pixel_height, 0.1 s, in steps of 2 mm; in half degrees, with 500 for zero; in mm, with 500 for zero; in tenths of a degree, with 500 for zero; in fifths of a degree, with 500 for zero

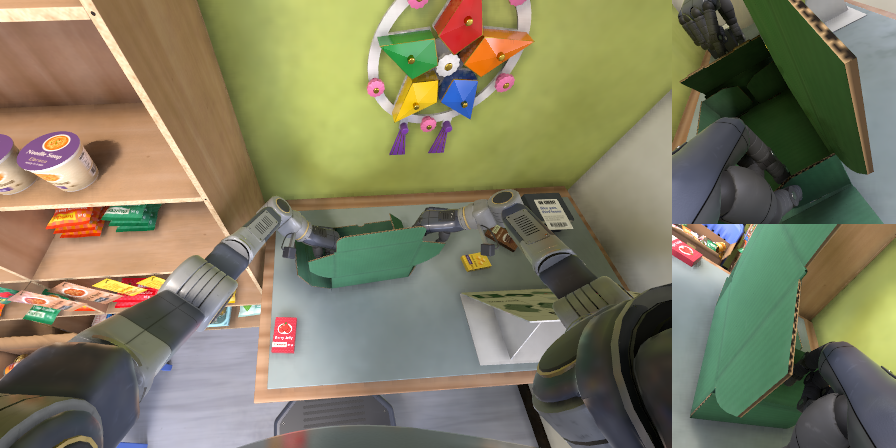R 238 729 415, -21 98 4, -95 -21 22, 47, tips 15 3 125, 15 87 125, 6 43 74, -10 40 66, -21 39 59. L -16 786 376, 11 97 -20, -99 8 -14, 0, tips 19 -40 123, 17 -51 125, 6 -45 63, -10 -43 56, -22 -42 51. Base. Head -6 57. Camera 1689, 0 84 54, 100 0 0

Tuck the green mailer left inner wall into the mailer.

R414239478501489500500t500501500i500502500m500500500r500500500l500500501 L329264444500500502500t501470485i507531482m500500500r500500500l501501501 B500500500
